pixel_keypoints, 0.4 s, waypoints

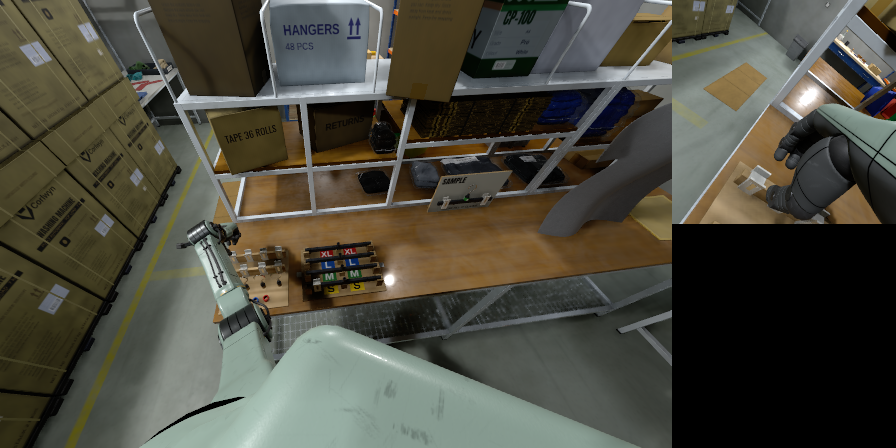R -440 97 959, 0 67 74, -13 -74 66, 34, tips 19 30 148, 31 82 150, 8 82 150, -13 49 80. Base. Head -69 49. Camera 911, 0 -66 -75

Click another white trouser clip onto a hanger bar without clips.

R382510523392546518395528525t500500500m500501500r500500500 B500500500
